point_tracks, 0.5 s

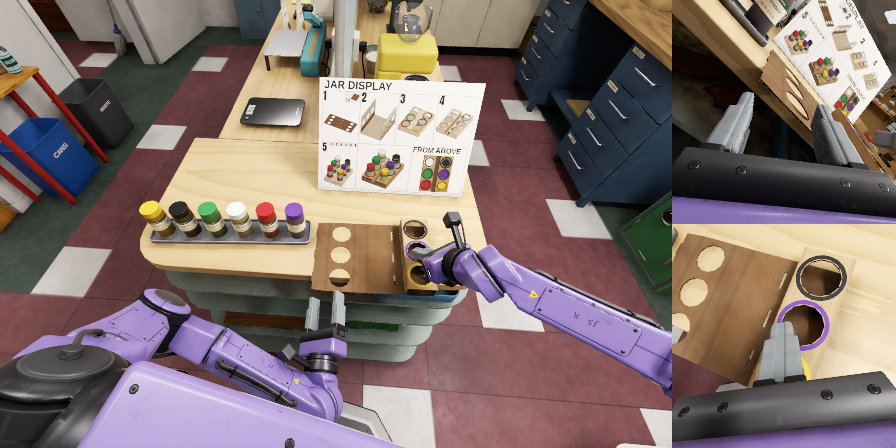R 190 71 682, -30 -5 95, 89 -36 26, 0. L -22 177 686, 5 -81 59, 79 -33 -52, 62. Base. Camera 659, 0 -59 -81
0: (453.0, 263.0, 0.568)
1: (414.1, 255.5, 0.679)
2: (421.2, 252.1, 0.685)
10: (321.1, 355.2, 0.615)
11: (339.5, 296.1, 0.664)
12: (312.0, 302.9, 0.707)
base: (0.000, 0.000, 0.000)

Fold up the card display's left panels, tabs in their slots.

0: (449.5, 268.6, 0.584)
1: (411.7, 260.8, 0.696)
2: (418.8, 257.3, 0.701)
10: (321.6, 339.2, 0.633)
11: (337.7, 283.4, 0.685)
12: (314.2, 290.1, 0.723)
